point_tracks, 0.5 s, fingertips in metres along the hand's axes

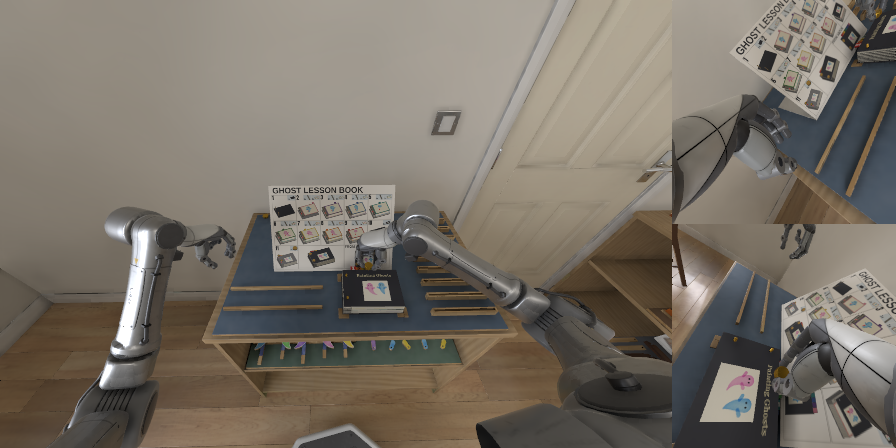R 100 128 693, 1 75 67, -94 -21 25, 10, tips 15 32 134, 16 67 135, 7 48 67, -11 46 60. L -334 101 653, 0 74 67, -51 57 -64, 33, tips 15 -26 135, 26 -75 135, 7 -75 136, -11 -43 71. Base. Head -12 41. Camera 1464, 0 -75 -67
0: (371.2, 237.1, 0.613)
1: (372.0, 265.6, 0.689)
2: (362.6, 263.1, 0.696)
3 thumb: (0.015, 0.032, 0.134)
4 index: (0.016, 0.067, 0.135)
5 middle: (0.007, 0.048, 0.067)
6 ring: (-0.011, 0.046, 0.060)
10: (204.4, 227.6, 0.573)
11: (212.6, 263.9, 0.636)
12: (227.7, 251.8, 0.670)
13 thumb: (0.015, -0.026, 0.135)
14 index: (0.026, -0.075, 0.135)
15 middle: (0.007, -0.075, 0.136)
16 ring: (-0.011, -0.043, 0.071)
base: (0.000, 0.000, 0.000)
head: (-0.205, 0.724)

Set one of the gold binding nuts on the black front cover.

0: (351.1, 238.0, 0.620)
1: (352.5, 265.5, 0.698)
2: (346.2, 264.1, 0.702)
3 thumb: (0.015, 0.047, 0.130)
4 index: (0.018, 0.053, 0.131)
5 middle: (0.007, 0.049, 0.067)
6 ring: (-0.011, 0.045, 0.061)
10: (204.3, 227.6, 0.573)
11: (212.5, 264.0, 0.636)
12: (227.7, 251.8, 0.670)
16 ring: (-0.011, -0.044, 0.071)
base: (0.000, 0.000, 0.001)
